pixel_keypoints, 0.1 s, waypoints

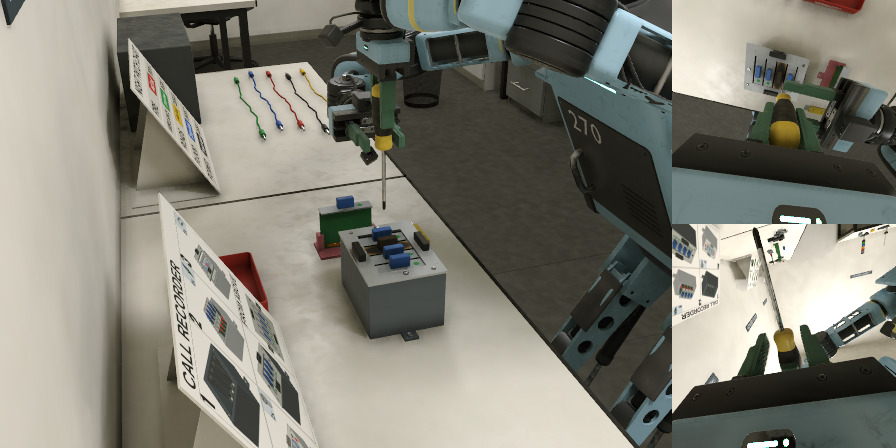R 72 -128 1123, 26 46 -85, 97 -15 21, 44. L 71 -163 1101, 4 90 43, -26 -41 88, 29. Base. Camera 702, -4 -88 -48

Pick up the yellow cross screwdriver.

R522336506524377507563369507 L546220500544336489548342512 B499500500
